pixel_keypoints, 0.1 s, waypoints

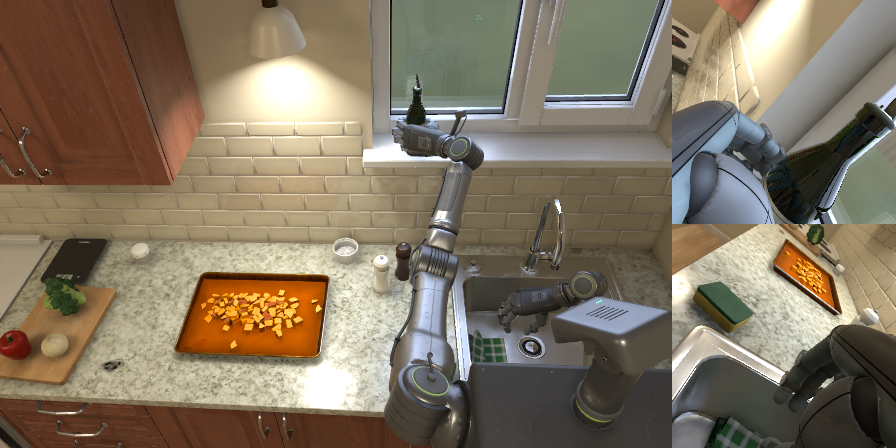R 518 298 1522, -5 69 72, -98 -18 11, 35, tips 19 31 147, 25 83 149, 5 85 148, -15 85 145, -33 88 130. L 236 -302 1595, 5 -48 88, 100 -2 -6, 54, tips 18 -18 148, 25 -90 149, 5 -91 149, -15 -91 144, -32 -85 130. Camera 2292, -7 -73 -68

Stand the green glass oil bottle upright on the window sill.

R692627515690667514668659514t499496501i500501501m500500500r500500500l500500500 L581368500589347500567348500t500499500i500500500m500500500r500500500l500498500
